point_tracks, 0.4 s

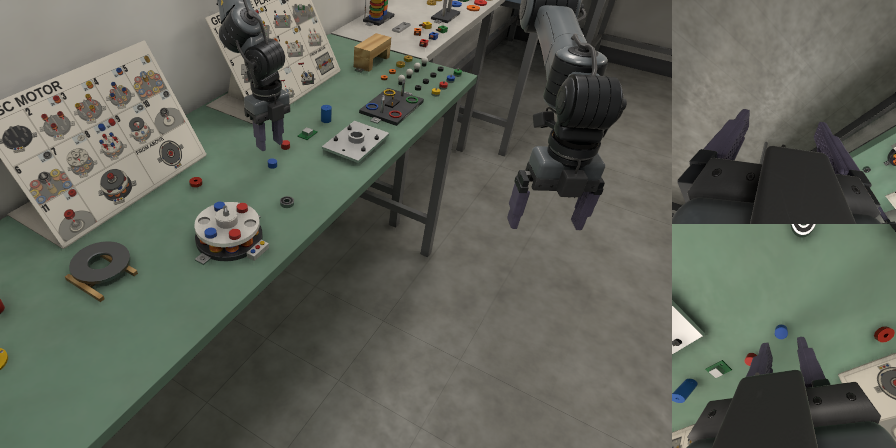R -160 -199 1318, -3 75 66, -78 39 -49, 38. L 338 -9 884, -3 76 65, -100 -2 -2, 94. Base. Camera 788, 3 -76 -65
0: (265.7, 94.6, 1.240)
1: (278.3, 136.3, 1.332)
2: (258.2, 143.9, 1.304)
10: (567.9, 155.2, 0.805)
11: (509.9, 216.9, 0.883)
12: (580.3, 218.4, 0.885)
base: (0.000, 0.000, 0.000)

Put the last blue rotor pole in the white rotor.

0: (267.6, 104.3, 1.261)
1: (279.9, 144.8, 1.353)
2: (260.2, 152.4, 1.325)
10: (568.4, 155.2, 0.804)
11: (510.4, 217.1, 0.882)
12: (580.9, 218.6, 0.884)
